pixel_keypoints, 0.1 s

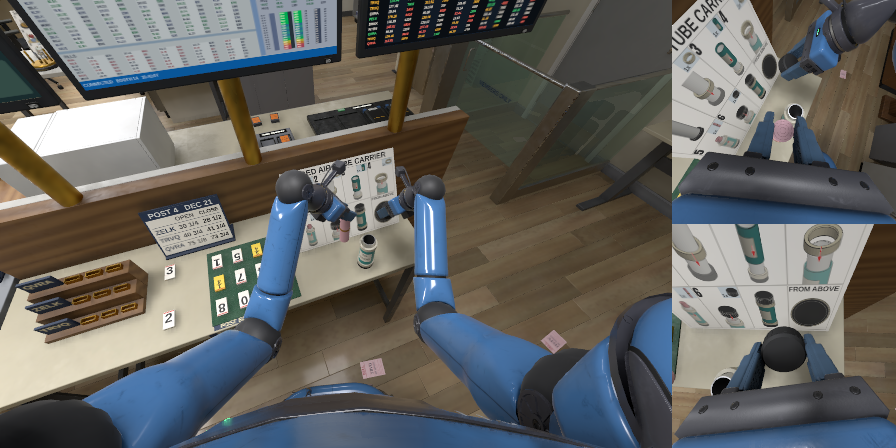R 177 -46 868, -26 18 95, 85 -42 31, 55. L 29 -34 715, 51 17 84, 59 64 -49, 29. Base. Camera 848, 0 -60 -80

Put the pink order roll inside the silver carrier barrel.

R570464500544484501559472498 L499469491526493491517478487 B500500500
